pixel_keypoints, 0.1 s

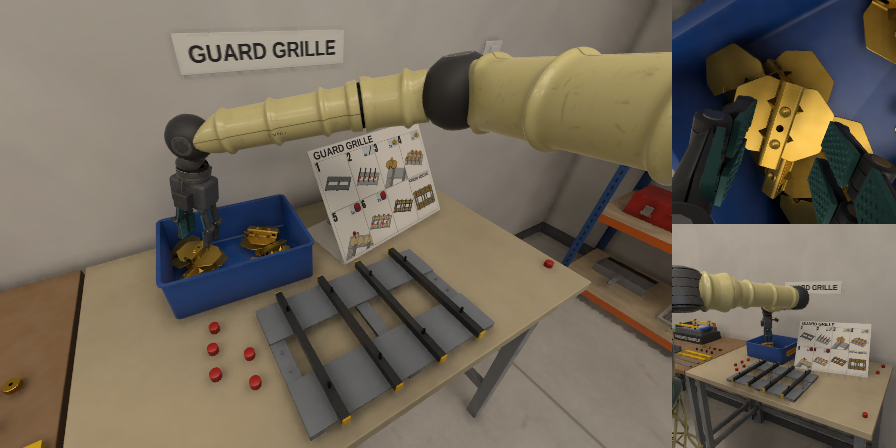R -320 17 718, -19 78 59, 94 32 -11, 52. Base. Camera 555, 1 -81 -58

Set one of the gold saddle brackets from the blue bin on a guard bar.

R359447503350504503377519503 B500500500
